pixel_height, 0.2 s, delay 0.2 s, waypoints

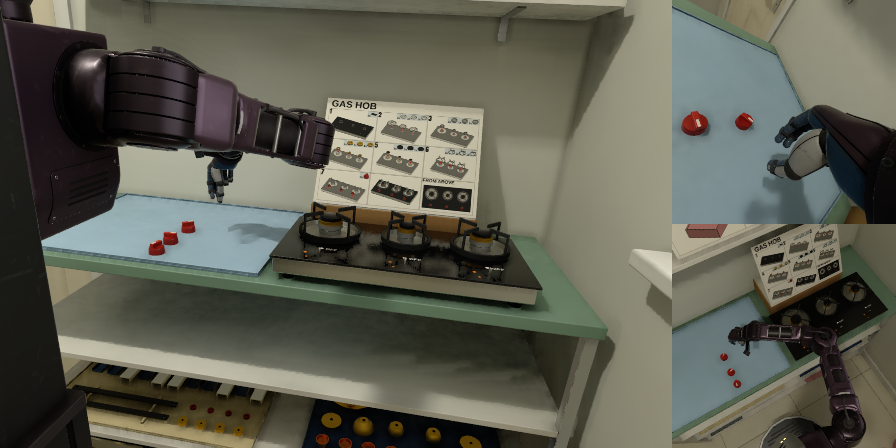R -278 303 1036, -1 100 1, -51 -1 86, 24, tips 13 20 105, 20 56 106, 5 58 105, -8 34 55, -18 33 50. Base. Camera 417, 2 33 94, 100 -6 0

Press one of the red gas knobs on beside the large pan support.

R195203084503497502490t501509498i499495498m500495498r500500500l500500500 B500500500
